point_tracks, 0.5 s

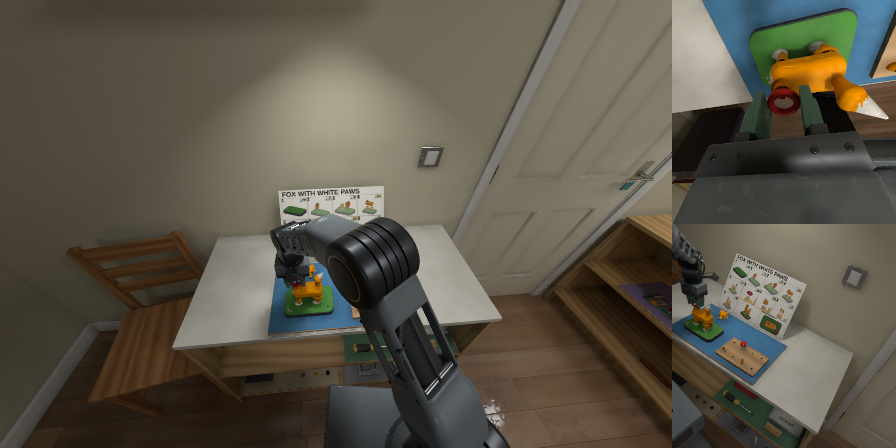R -126 177 721, 0 75 66, 100 -6 6, 37. Base. Camera 761, 0 -75 -66
0: (290.1, 253.7, 0.642)
1: (285.9, 279.7, 0.719)
2: (304.0, 278.4, 0.723)
base: (0.000, 0.000, 0.000)

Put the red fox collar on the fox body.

0: (289.5, 255.4, 0.649)
1: (291.3, 280.6, 0.727)
2: (297.6, 280.2, 0.728)
